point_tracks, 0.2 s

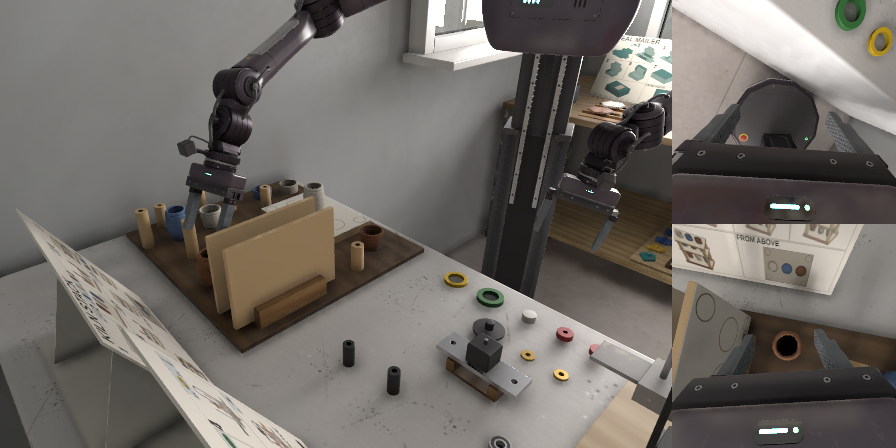R -258 10 954, -26 96 6, -84 -25 48, 76. L 491 24 1035, -25 89 37, -90 -36 25, 110. Base. Camera 1322, -1 -87 -49
0: (218.4, 168.6, 0.947)
1: (221.1, 234.4, 0.931)
2: (186.5, 221.7, 0.977)
10: (590.8, 182.3, 0.991)
11: (535.0, 223.4, 1.052)
12: (597.1, 245.6, 1.019)
base: (0.000, 0.000, 0.000)

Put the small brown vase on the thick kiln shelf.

0: (219.4, 177.4, 0.958)
1: (222.1, 242.6, 0.942)
2: (187.8, 229.7, 0.988)
10: (590.7, 182.3, 0.991)
11: (534.9, 223.4, 1.052)
12: (597.0, 245.6, 1.019)
